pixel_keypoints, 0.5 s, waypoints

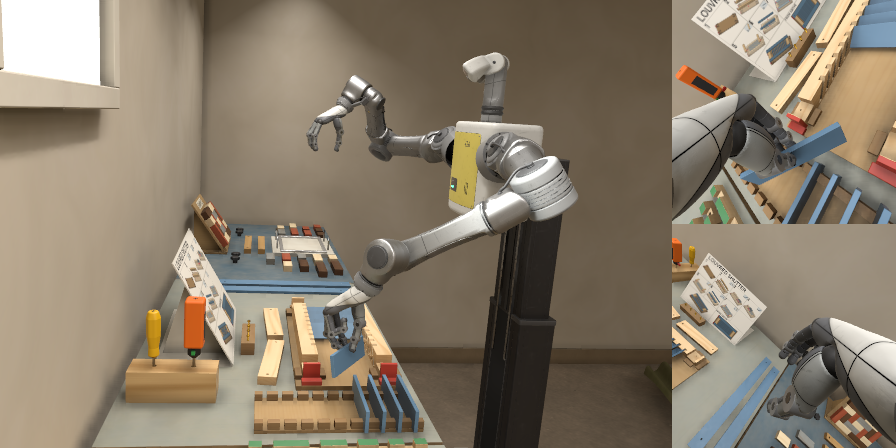R -33 -265 1986, -6 98 18, -94 0 -34, 62, tips 12 12 134, 25 90 136, 6 89 136, -11 90 131. L 25 273 1297, 7 99 11, 93 -2 -37, 3, tips 17 -39 134, 26 -58 136, 6 -60 135, -11 -44 63. Base. Camera 1475, 6 -98 -18

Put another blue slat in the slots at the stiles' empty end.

R491331500501385501477383499t500500500i500500500r500500500 L498582568511657553505657554t501486495i497507497m500506497r500497497 B500500500
